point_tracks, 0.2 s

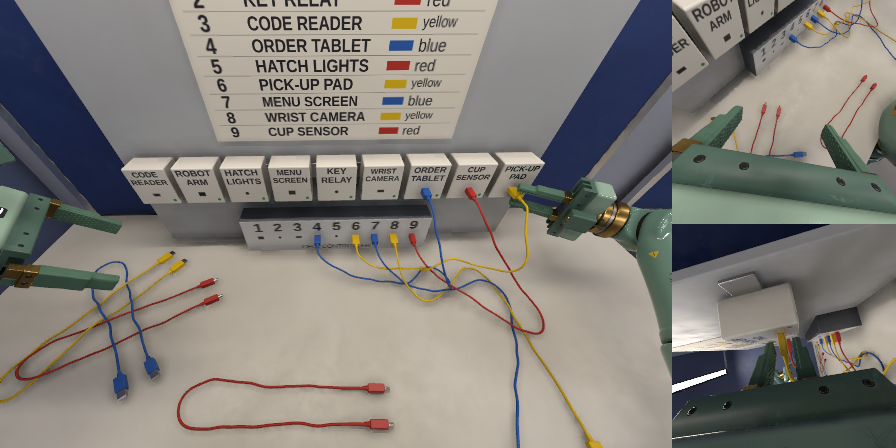R 378 -58 512, -87 -34 35, -1 72 70, 24. L -334 40 366, 55 33 77, 50 60 -62, 110. Base. Head -3 44. Camera 499, 0 -72 -70
0: (591.6, 213.9, 0.470)
1: (525.3, 185.7, 0.497)
2: (514.1, 202.8, 0.528)
10: (-29.8, 223.3, 0.274)
11: (103.9, 283.6, 0.326)
12: (109.6, 223.3, 0.407)
base: (0.000, 0.000, 0.000)
head: (-0.053, 0.769)

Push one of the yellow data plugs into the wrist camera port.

0: (599.5, 215.6, 0.466)
1: (532.8, 186.1, 0.491)
2: (520.1, 204.9, 0.525)
10: (-30.1, 223.4, 0.274)
11: (103.7, 283.7, 0.326)
12: (109.5, 223.3, 0.406)
